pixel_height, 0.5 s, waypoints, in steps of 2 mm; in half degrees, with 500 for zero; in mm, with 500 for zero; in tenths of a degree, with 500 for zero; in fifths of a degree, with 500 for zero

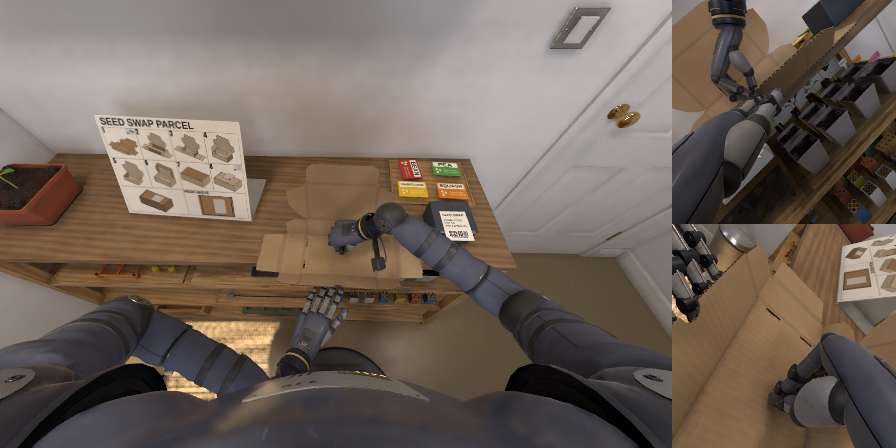R 18 630 331, 0 99 12, -99 -1 12, 0, tips 11 46 123, 21 45 124, 4 52 125, -13 51 122, -28 53 110. L -27 681 139, 17 90 40, -35 44 -83, 27, tips 55 -104 74, 27 -144 97, 5 -149 106, -17 -142 101, -40 -123 85. Base. Head 0 56. Camera 1466, 0 83 56, 100 0 0

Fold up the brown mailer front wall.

R342252412498500499500t505513495i499497498m501494498r500500500l500500500 L325316401495500503504t500500500i500500500m499493492r499495494l500500500 B500500500
